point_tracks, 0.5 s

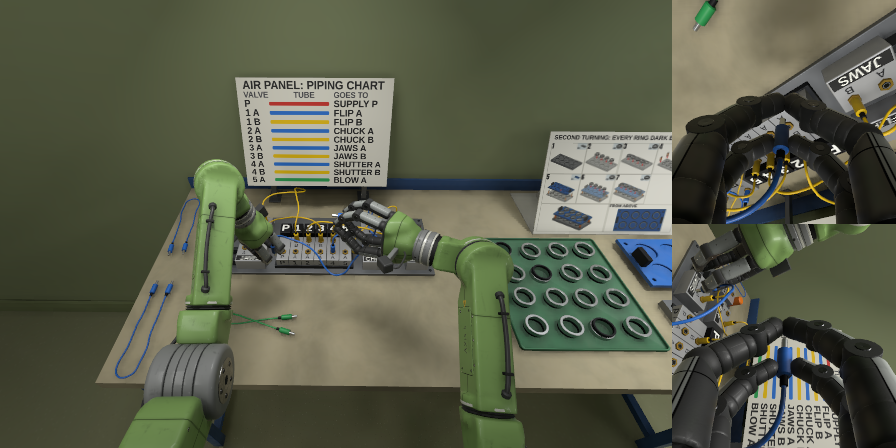R 17 -4 638, -84 -27 46, -3 -83 -55, 0, tips 19 -7 146, 18 6 146, -18 12 147, -18 -12 147. L -163 66 776, 16 54 83, -78 -45 44, 0, tips 18 6 146, 18 -6 146, -18 -14 147, -18 10 147. Base. Head 0 46. Camera 744, 0 -70 -72
0: (401.8, 239.2, 0.582)
1: (344.1, 225.3, 0.643)
2: (343.9, 216.7, 0.632)
3: (0.019, -0.007, 0.146)
4: (0.018, 0.006, 0.146)
5: (-0.018, 0.012, 0.147)
6: (-0.018, -0.012, 0.147)
10: (246.9, 223.7, 0.676)
11: (263.3, 248.7, 0.780)
12: (269.1, 252.8, 0.771)
13: (0.018, 0.006, 0.146)
14: (0.018, -0.006, 0.146)
15: (-0.018, -0.014, 0.147)
16: (-0.018, 0.010, 0.147)
base: (0.000, 0.000, 0.000)
head: (0.000, 0.798)

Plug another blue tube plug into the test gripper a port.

0: (398.3, 243.5, 0.582)
1: (346.2, 232.3, 0.660)
2: (343.2, 225.5, 0.647)
3: (0.019, -0.004, 0.145)
4: (0.018, 0.001, 0.143)
5: (-0.018, 0.005, 0.144)
6: (-0.018, -0.004, 0.144)
10: (229.9, 209.1, 0.683)
11: (247.6, 235.9, 0.787)
12: (253.4, 239.6, 0.779)
13: (0.018, 0.003, 0.144)
14: (0.018, -0.001, 0.143)
15: (-0.018, -0.005, 0.144)
16: (-0.018, 0.002, 0.143)
